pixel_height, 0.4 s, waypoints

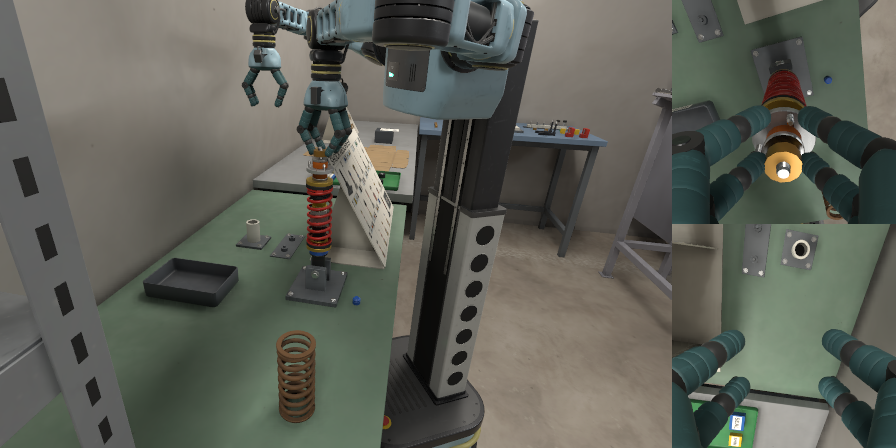R -189 112 1087, 0 100 0, -100 0 2, 50, tips 19 -33 131, 19 33 131, -19 33 131, -19 -33 131. L -18 172 791, 0 100 0, 89 0 -45, 17, tips 18 17 131, 19 -16 131, -19 -19 132, -19 19 132. Base. Camera 511, 1 40 92, 100 -3 0

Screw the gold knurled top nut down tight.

R265100399500500500501t500500499i500500500m500500500r500500500 L327147339500557500521t500511500i500489500m500508495r500494495 B500500500
